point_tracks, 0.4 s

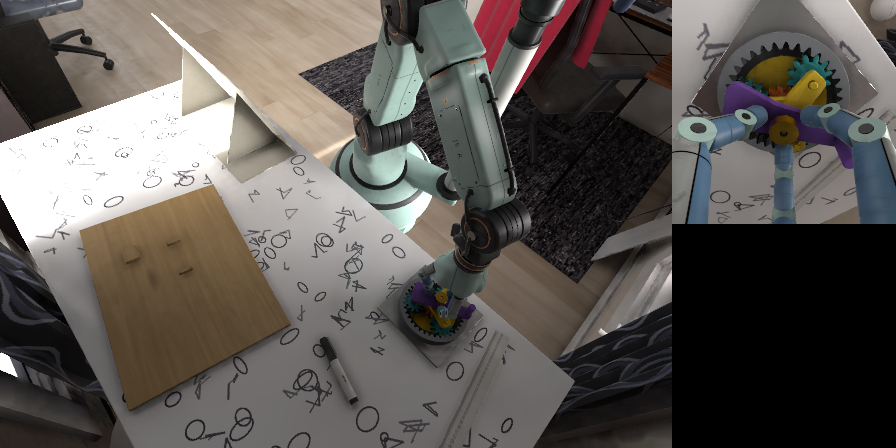R 217 150 753, -9 59 80, 81 51 -29, 34, tips 0 -25 147, 22 12 147, -21 12 146. Base. Camera 753, 9 -59 -80
0: (462.1, 267.2, 0.657)
1: (429.1, 289.0, 0.760)
2: (452.6, 303.8, 0.745)
3: (0.000, -0.025, 0.147)
4: (0.022, 0.012, 0.147)
5: (-0.021, 0.012, 0.146)
base: (0.000, 0.000, 0.000)

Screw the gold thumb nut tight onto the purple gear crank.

0: (462.2, 267.6, 0.656)
1: (429.5, 289.6, 0.760)
2: (452.2, 303.9, 0.745)
3: (0.000, -0.022, 0.147)
4: (0.019, 0.011, 0.146)
5: (-0.019, 0.011, 0.146)
